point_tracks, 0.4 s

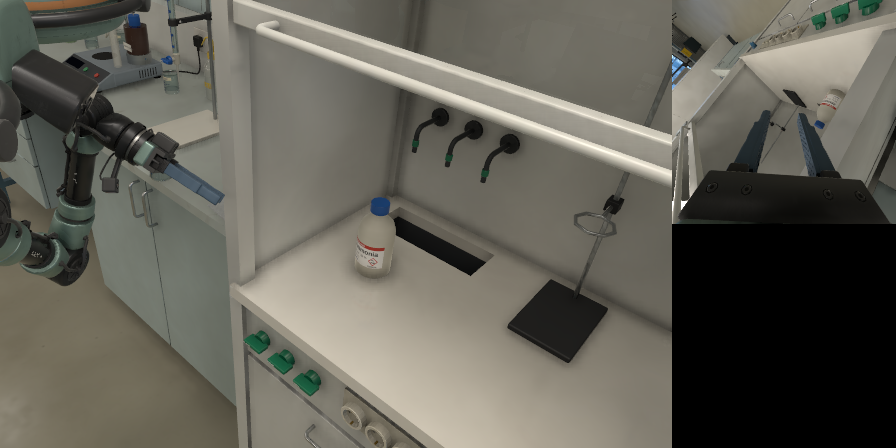R -207 -47 940, 82 55 13, -8 -11 99, 40. Camera 1676, 6 -82 -57
0: (153.0, 155.6, 0.925)
1: (211.3, 196.5, 0.910)
2: (216.1, 194.4, 0.970)

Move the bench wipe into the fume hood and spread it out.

0: (135.3, 156.5, 0.989)
1: (191.1, 198.6, 1.001)
2: (198.4, 183.2, 1.049)
